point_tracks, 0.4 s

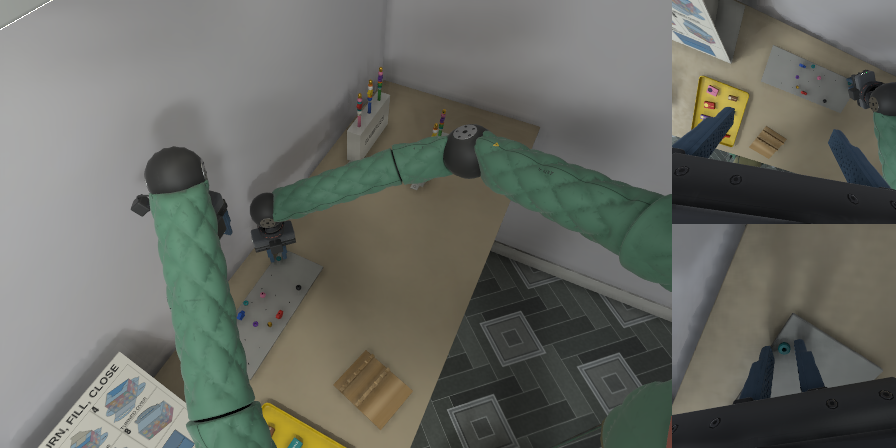R -166 91 1310, 2 60 80, 96 -24 15, 25. L -231 55 844, 2 60 80, 33 -76 56, 110. Base. Camera 1123, -2 -60 -80
0: (271.3, 230.1, 1.214)
1: (269.2, 256.9, 1.307)
2: (284.6, 252.9, 1.313)
10: (191.9, 212.5, 0.749)
11: (226.1, 226.2, 0.881)
12: (191.7, 282.3, 0.808)
base: (0.000, 0.000, 0.000)

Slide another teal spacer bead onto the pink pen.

0: (271.8, 231.6, 1.219)
1: (269.6, 258.1, 1.311)
2: (284.9, 254.2, 1.318)
10: (192.1, 212.3, 0.749)
11: (226.3, 226.0, 0.881)
12: (191.9, 282.1, 0.808)
